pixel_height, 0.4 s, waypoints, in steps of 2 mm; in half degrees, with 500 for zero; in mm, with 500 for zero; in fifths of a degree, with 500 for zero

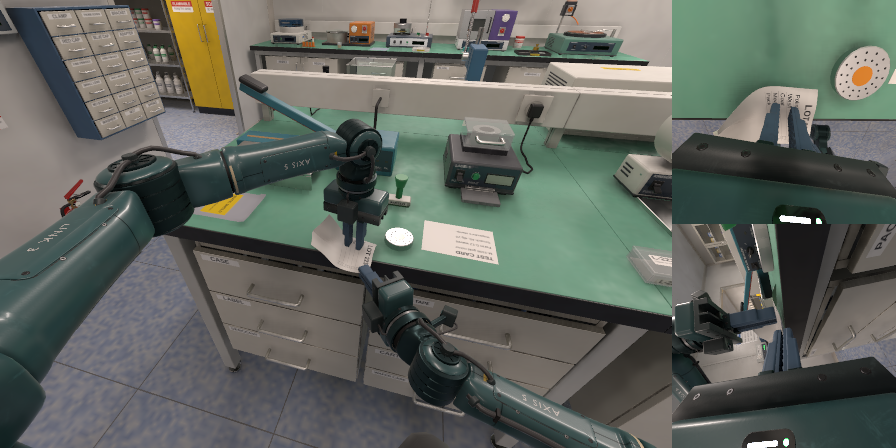R 56 408 372, -36 14 92, 10 99 -11, 2. L 37 393 446, 1 100 0, 89 -1 -46, 14. Head 15 38. Camera 1266, 0 62 79, 100 0 0

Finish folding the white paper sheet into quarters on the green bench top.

R365274429500500500498 L352248426500500500500
